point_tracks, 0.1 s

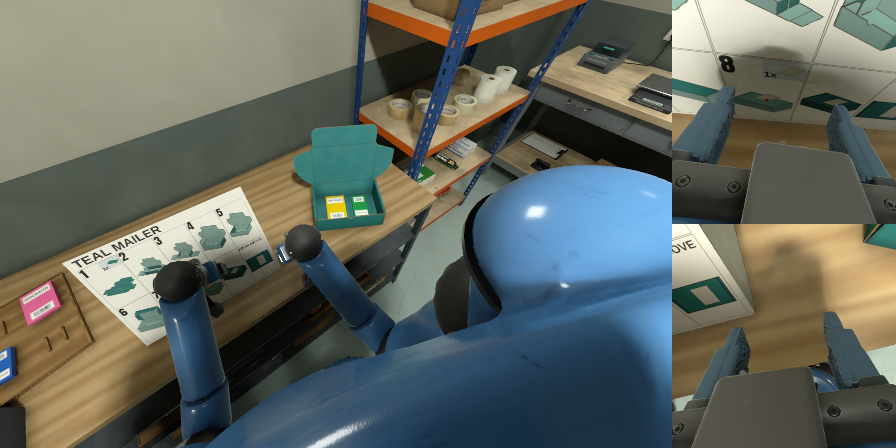R -123 77 730, -25 18 95, 86 -41 30, 68. L -353 147 682, -25 18 95, 86 -41 30, 84. Base. Camera 768, 0 -59 -81
0: (297.3, 245.7, 0.616)
1: (279.2, 256.0, 0.717)
2: (306.5, 242.8, 0.743)
10: (193.8, 278.0, 0.567)
11: (225.4, 267.9, 0.697)
12: (186.8, 285.9, 0.666)
base: (0.000, 0.000, 0.000)

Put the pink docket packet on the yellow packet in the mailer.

0: (297.2, 245.8, 0.615)
1: (279.1, 256.1, 0.717)
2: (306.4, 242.9, 0.743)
10: (193.7, 278.2, 0.567)
11: (225.3, 268.0, 0.697)
12: (186.7, 286.0, 0.666)
base: (-0.001, 0.050, 0.049)
